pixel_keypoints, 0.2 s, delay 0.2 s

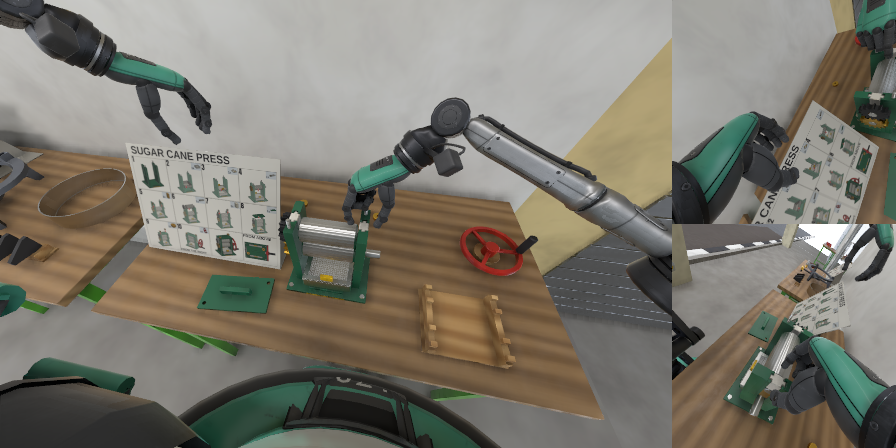R 58 -6 452, -4 78 63, -99 -12 9, 22, tips 15 21 125, 15 74 126, 6 44 74, -10 40 66, -21 39 59. L -290 -183 444, 2 64 77, -72 54 -44, 42, tips 15 -19 125, 21 -76 125, 4 -75 125, -12 -76 122, -27 -78 109. Base. Head 10 48. Camera 573, -1 -64 -77

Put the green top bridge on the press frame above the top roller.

R578369383567470407548463412t500500500i500499500m500500500r500500500l500500500 L314252499336370497370352502t501501500i499500500r500500500l500500500 B500500500
